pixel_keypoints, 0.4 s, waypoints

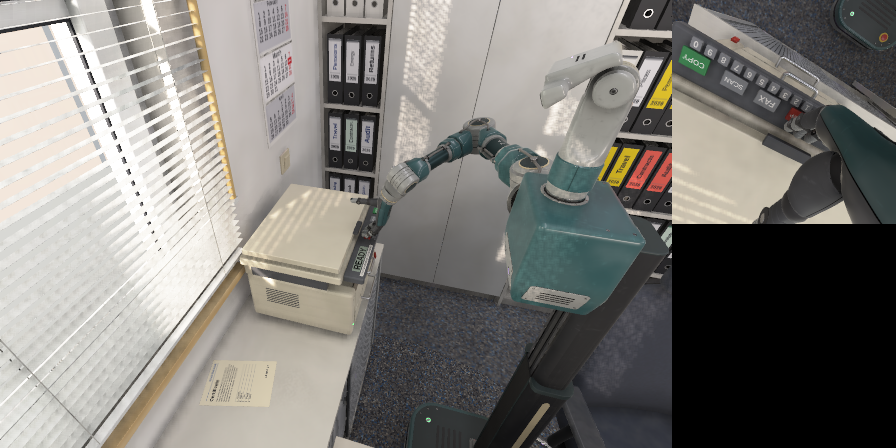R 82 -29 1193, -82 12 56, 40 82 40, 96, tips 15 -12 123, 21 106 124, 4 106 125, -13 107 122, -28 104 102. Camera 1076, 0 -79 -61

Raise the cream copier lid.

R549474504511460503524503503t500500500i500500500
